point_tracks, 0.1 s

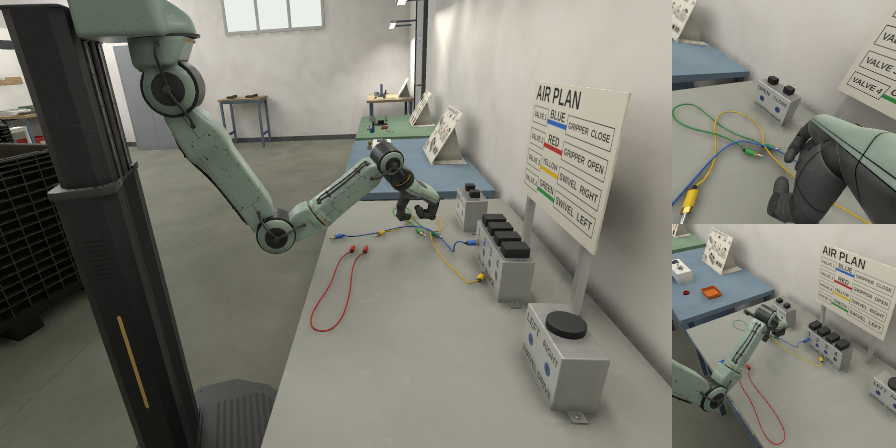R 238 -13 1180, -3 79 61, 97 -13 21, 14, tips 23 33 128, 23 79 130, 8 53 90, -13 48 80. Base. Camera 1343, -5 -92 -38
0: (420.2, 184.7, 1.106)
1: (408.7, 219.3, 1.176)
2: (419.1, 217.8, 1.183)
3: (0.023, 0.033, 0.128)
4: (0.023, 0.079, 0.130)
5: (0.008, 0.053, 0.090)
6: (-0.013, 0.048, 0.080)
base: (0.000, 0.000, 0.000)

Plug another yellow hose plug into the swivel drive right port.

0: (419.2, 184.3, 1.138)
1: (405.3, 218.8, 1.200)
2: (413.2, 216.2, 1.218)
3: (0.022, 0.033, 0.128)
4: (0.023, 0.080, 0.131)
6: (-0.013, 0.048, 0.079)
